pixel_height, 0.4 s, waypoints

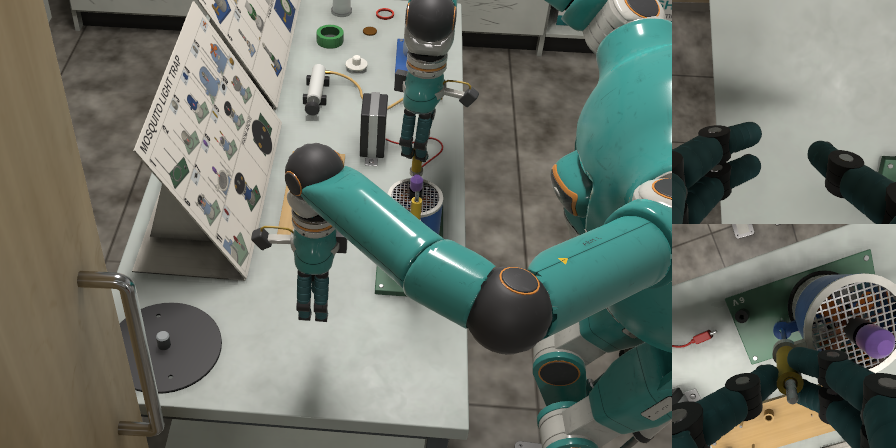R 140 950 1163, -1 100 -4, -34 -4 -94, 4, tips 0 -11 145, 12 10 146, -12 11 146. L -20 987 874, 0 100 1, 9 -1 100, 29, tips 0 24 146, 12 -22 147, -12 -22 146. Base. Camera 1140, 1 69 72, 100 -1 0

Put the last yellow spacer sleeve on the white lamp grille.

R418144197500500500505t500497500i500503500m500503500 L279335133500471500499t500500500i500500500m500499500 B500500500
